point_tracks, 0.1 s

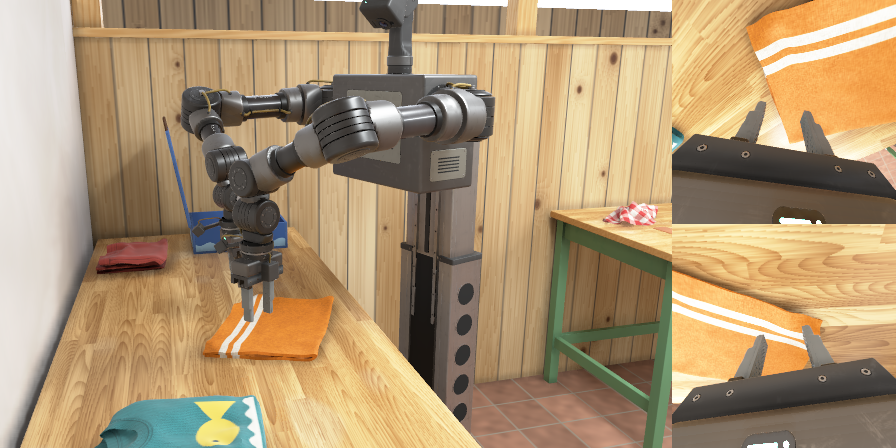R -241 135 1536, 4 97 23, -42 -20 89, 50. L -163 183 1309, -1 97 24, 57 -19 80, 49. Base. Camera 590, 0 -97 -24
0: (233.5, 230.7, 1.508)
1: (241.6, 281.8, 1.505)
2: (233.5, 274.0, 1.567)
10: (256.2, 255.5, 1.281)
11: (268.4, 305.3, 1.337)
12: (246.2, 315.3, 1.282)
base: (0.000, 0.000, 0.000)

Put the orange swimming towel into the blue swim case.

0: (231.5, 233.7, 1.489)
1: (239.3, 285.8, 1.483)
2: (232.8, 277.1, 1.551)
10: (271.4, 254.1, 1.296)
11: (282.0, 303.1, 1.354)
12: (262.4, 313.5, 1.296)
base: (0.000, 0.000, -0.001)
